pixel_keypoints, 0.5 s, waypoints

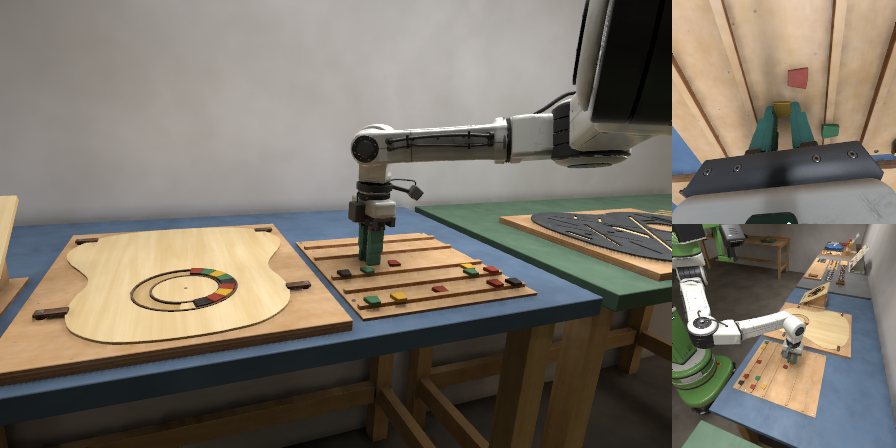R 68 66 857, -4 96 27, 42 26 -87, 22. Base. Camera 295, 4 -96 -27

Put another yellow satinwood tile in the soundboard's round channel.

R531442487524527482532534491 B500500500
